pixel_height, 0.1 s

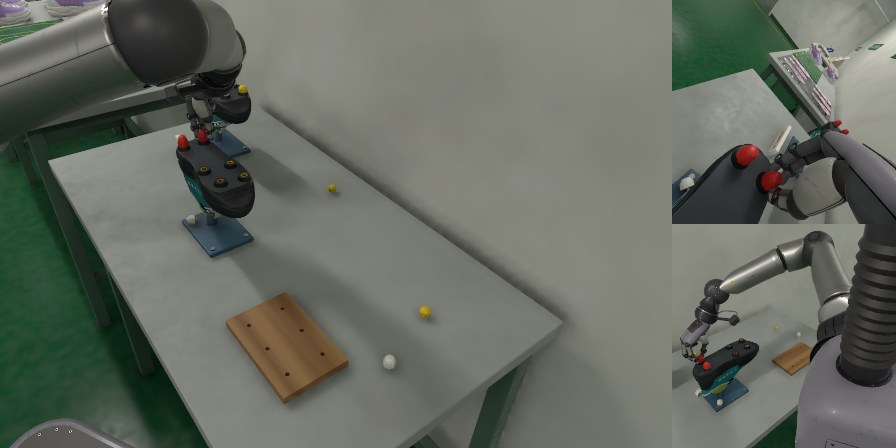R -229 433 833, -1 100 0, -56 0 83, 8, tips 5 28 103, 21 50 107, 5 48 105, -8 36 47. Base. Camera 619, 1 61 80, 100 -2 0

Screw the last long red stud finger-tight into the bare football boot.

R207126209500486499505t499496500i499501499m500504500r500499501 B500500500
